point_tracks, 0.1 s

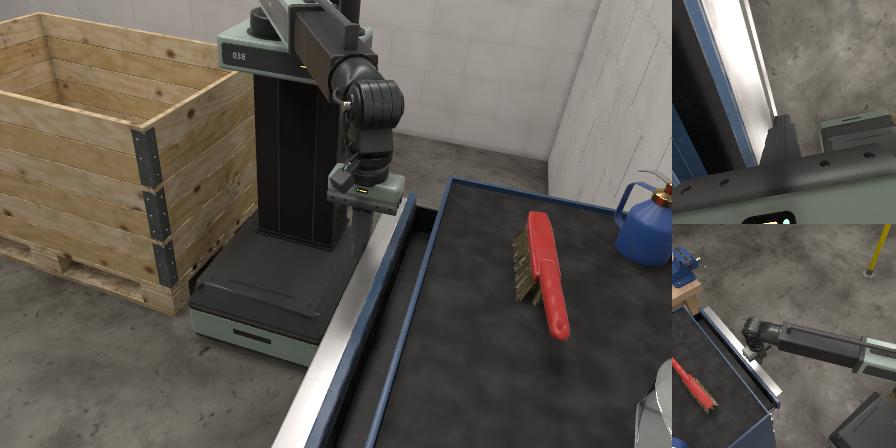R 40 42 874, -6 81 58, -95 -22 22, 0. Camera 1456, 6 -81 -58
0: (364.8, 187.3, 0.805)
1: (364.2, 249.5, 0.872)
2: (352.8, 246.8, 0.877)

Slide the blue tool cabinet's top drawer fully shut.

0: (389.2, 192.6, 0.797)
1: (387.1, 255.1, 0.864)
2: (375.5, 252.3, 0.868)
